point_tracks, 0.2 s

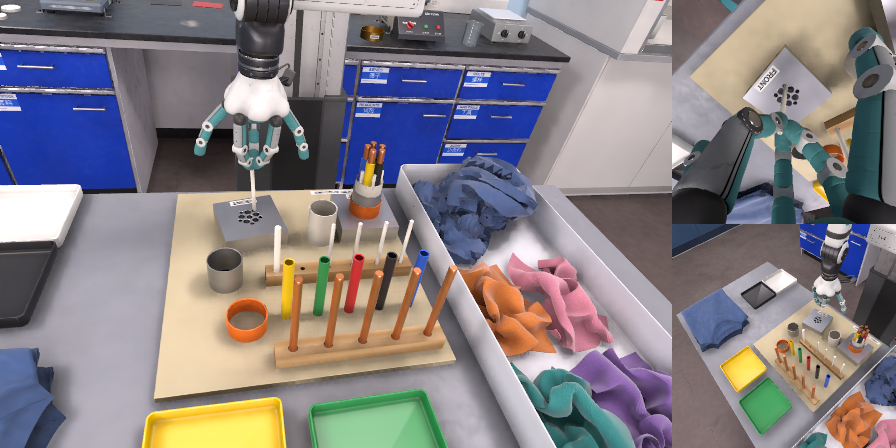R -139 -109 731, -15 78 60, 20 62 -76, 0, tips 0 -7 145, 89 -29 145, 3 5 145, -7 8 146, -88 -29 145. Camera 548, 11 -77 -63
0: (256.3, 90.2, 0.659)
1: (252.9, 155.7, 0.739)
2: (253.6, 161.7, 0.724)
3: (0.000, -0.007, 0.145)
4: (0.089, -0.029, 0.145)
5: (0.003, 0.005, 0.145)
6: (-0.007, 0.008, 0.146)
7: (-0.088, -0.029, 0.145)

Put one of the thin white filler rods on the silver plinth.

0: (255.7, 90.6, 0.659)
1: (252.3, 155.8, 0.740)
2: (253.1, 162.4, 0.723)
3: (-0.002, 0.009, 0.134)
5: (-0.006, -0.007, 0.136)
6: (0.004, -0.009, 0.133)
